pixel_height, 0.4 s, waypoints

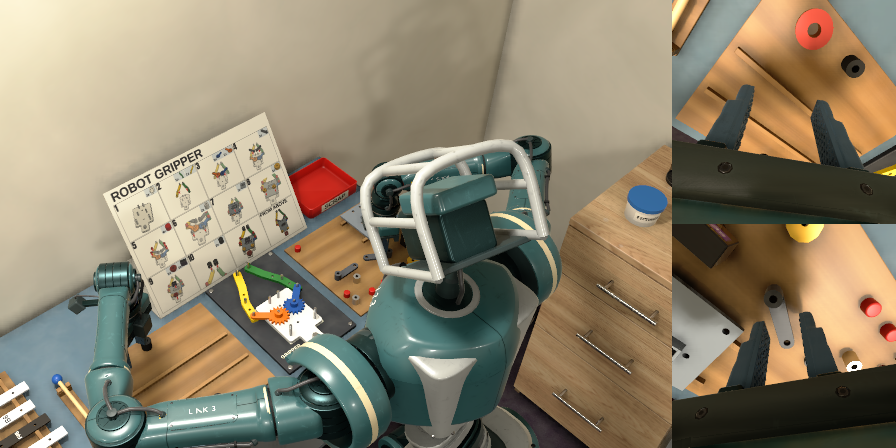R 149 1343 1263, 0 100 0, 20 0 -98, 28. L -345 1278 913, 0 100 0, 30 0 95, 52. Base. Camera 1386, 2 71 70, 100 -3 0

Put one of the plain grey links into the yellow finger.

R378252020500500500500 L132350108 B500500500
